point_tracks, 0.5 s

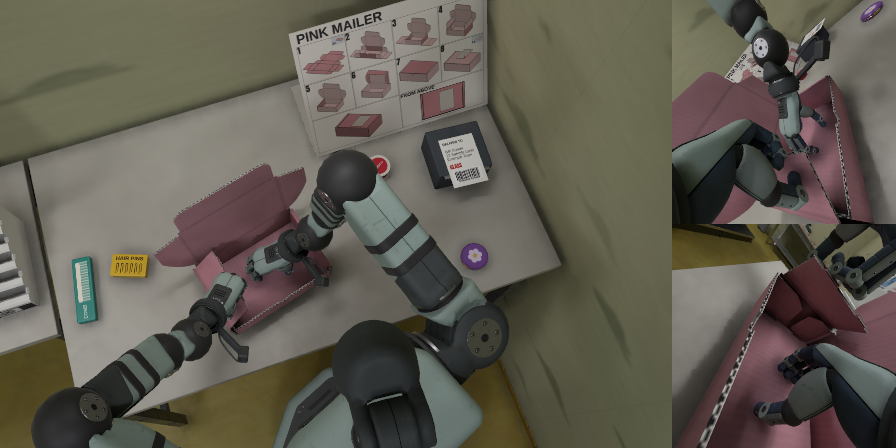R -134 103 1369, 0 33 95, -98 18 -7, 47, tips 16 7 104, 18 68 105, 4 67 105, -11 69 102. L -189 137 1258, 4 19 98, -33 93 -16, 4, tips 13 -15 90, 16 -26 70, 5 -37 62, -8 -34 55. Base. Camera 2143, 0 -33 -95
0: (266.0, 256.1, 1.256)
1: (287.1, 268.9, 1.371)
2: (255.8, 275.0, 1.367)
3: (0.016, 0.007, 0.104)
4: (0.018, 0.068, 0.105)
5: (0.004, 0.067, 0.105)
6: (-0.011, 0.069, 0.102)
10: (224.7, 288.3, 1.140)
11: (235.5, 299.7, 1.256)
12: (239.8, 288.0, 1.260)
13: (0.013, -0.015, 0.090)
14: (0.016, -0.026, 0.070)
15: (0.005, -0.037, 0.062)
16: (-0.008, -0.034, 0.055)
base: (0.000, 0.000, 0.000)

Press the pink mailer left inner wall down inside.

0: (266.9, 256.4, 1.265)
1: (287.6, 269.0, 1.381)
2: (257.3, 274.9, 1.377)
3: (0.013, 0.011, 0.104)
4: (0.018, 0.069, 0.105)
5: (0.003, 0.068, 0.105)
10: (187.0, 303.4, 1.112)
11: (205.9, 309.1, 1.229)
12: (212.7, 298.4, 1.230)
13: (0.013, -0.016, 0.091)
14: (0.016, -0.027, 0.069)
15: (0.005, -0.037, 0.063)
